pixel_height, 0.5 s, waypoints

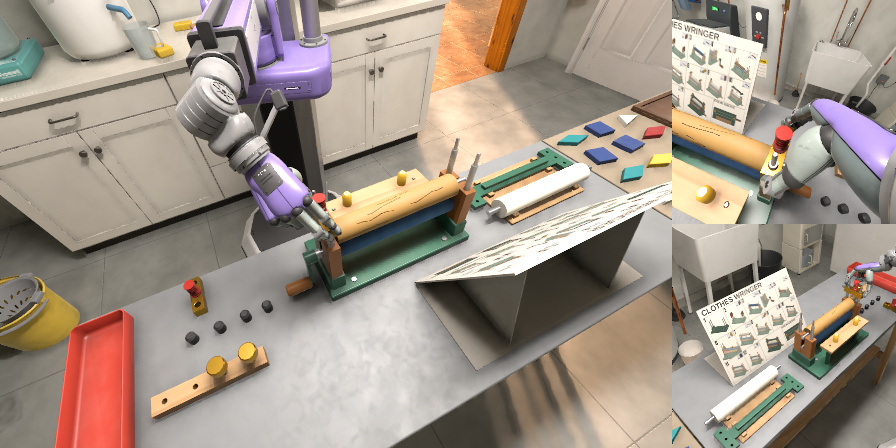R -54 380 346, 42 88 19, 42 0 -91, 78, tips 15 -1 122, 24 93 122, 6 93 123, -8 28 65, -16 31 57. Base. Camera 586, -6 76 65, 100 7 0

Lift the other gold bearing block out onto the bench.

R318202234501500500485t504531498i498479501m500489500r500500499l501500501
